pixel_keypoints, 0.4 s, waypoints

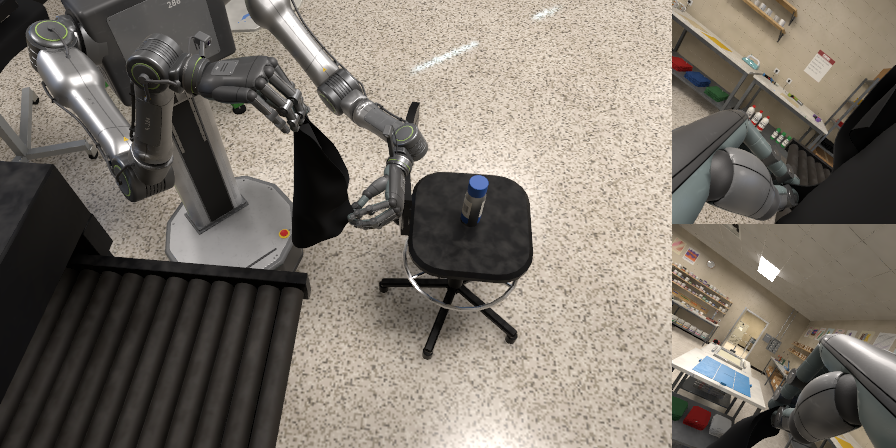R -66 -194 922, 70 51 50, 66 -21 -72, 0, tips 16 49 148, 27 61 150, 5 57 149, -15 58 145, -33 59 130. L 43 -18 1267, -85 53 4, -41 -69 59, 0, tips 16 -45 149, 26 -59 149, 5 -58 150, -15 -57 145, -33 -60 130. Camera 2145, -7 -57 -82

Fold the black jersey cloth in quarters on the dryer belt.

R380321469426407461434405454t504517494i497489496m499497499r500500500l500500500 L562424447519470468522478465t503479493i499508497m500506497r500500500l501499500
